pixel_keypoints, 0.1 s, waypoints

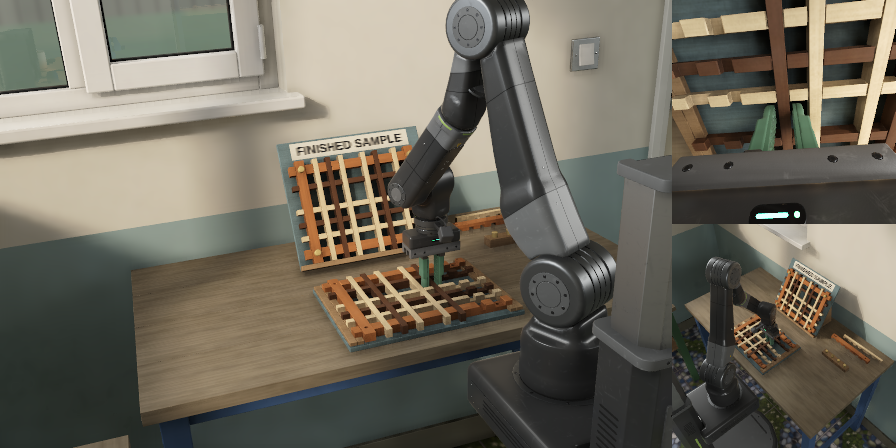R 202 123 1446, 6 93 37, -95 16 -25, 18. Base. Camera 1481, -6 -93 -36

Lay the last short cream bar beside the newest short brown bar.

R595485497604561497588566497 B500500500
